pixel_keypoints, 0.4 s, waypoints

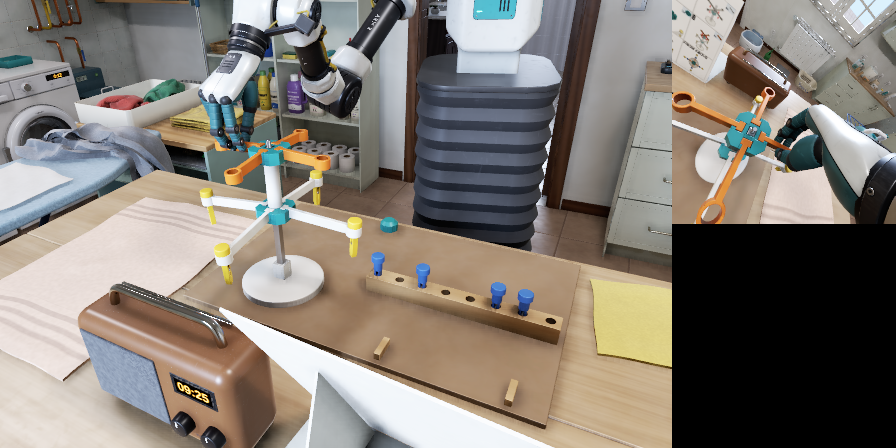R -155 -135 819, 6 87 49, -54 44 -72, 3, tips 14 39 124, 24 55 125, 6 58 125, -10 43 56, -22 41 51. Base. Camera 553, -4 -87 -49

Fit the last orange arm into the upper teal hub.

R394264500412372502400380498t500497500i500503500m500503500r500500500l500500500 B500500500
